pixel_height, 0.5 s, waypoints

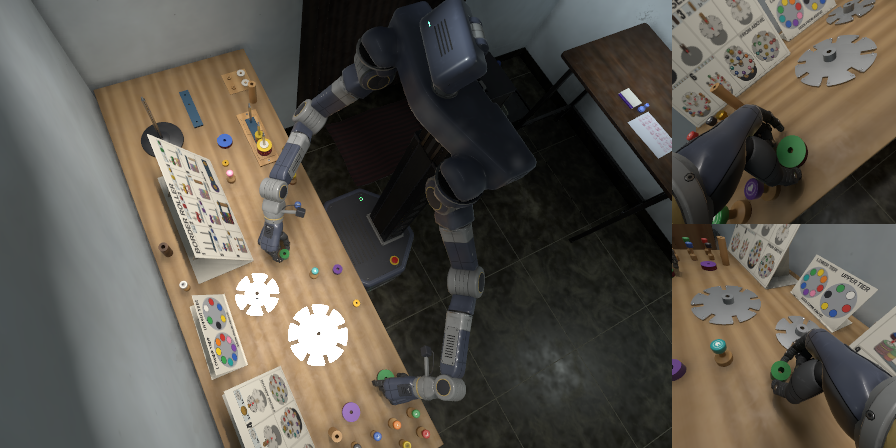R -3 1335 387, 37 91 -19, -45 -1 -89, 16, tips 15 25 124, 15 68 125, 6 45 64, -10 42 58, -22 41 52. L 338 1358 -4, -5 98 17, 97 0 24, 45, tips 15 -6 124, 15 -88 125, 6 -43 74, -10 -40 66, -21 -39 59. Base. Camera 1393, 12 93 35, 99 -13 0

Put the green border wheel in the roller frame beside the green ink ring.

R283253058500500500485t501507499i501494499m500500500r500500500l500500500 L385377017500501499502t500502500i500499500m500500500r500500500l500500500 B500500500
